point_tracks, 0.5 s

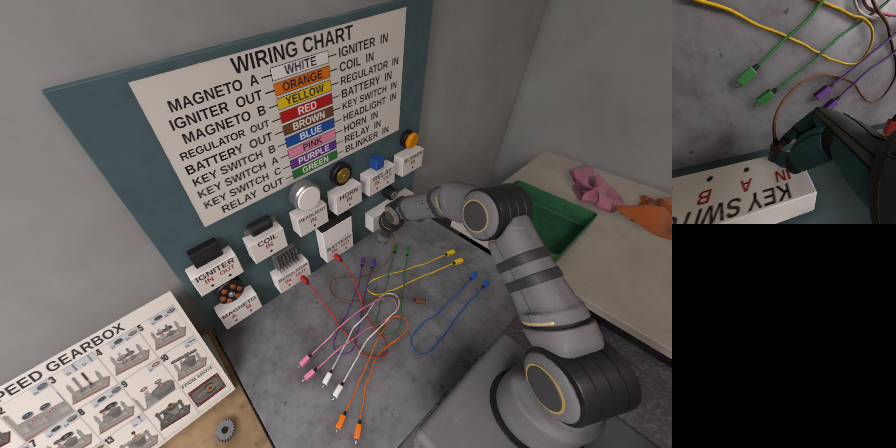R 163 15 1021, 9 -26 96, -33 90 28, 1, tips 15 31 104, 13 50 105, 5 38 53. Base. Camera 800, -8 -72 -69
0: (386.2, 238.6, 0.906)
1: (384.8, 224.6, 1.019)
2: (382.5, 230.2, 1.024)
3: (0.015, 0.031, 0.104)
4: (0.013, 0.050, 0.105)
5: (0.005, 0.038, 0.053)
base: (0.000, 0.000, 0.000)

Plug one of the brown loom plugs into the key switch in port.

0: (383.5, 235.6, 0.912)
1: (382.2, 222.0, 1.025)
2: (380.0, 227.3, 1.030)
3: (0.014, 0.053, 0.094)
4: (0.018, 0.026, 0.093)
